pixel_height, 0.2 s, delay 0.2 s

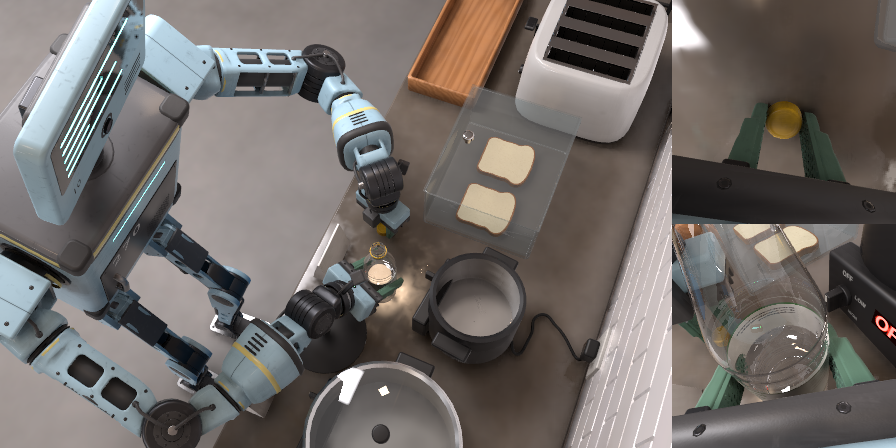R -15 1288 539, 66 48 58, 65 0 -76, 62. L -15 1354 672, 0 100 0, 71 0 -71, 31. Camera 1367, -8 89 45, 100 9 0

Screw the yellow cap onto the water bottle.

R384271079500500500490 L382224020500500500469
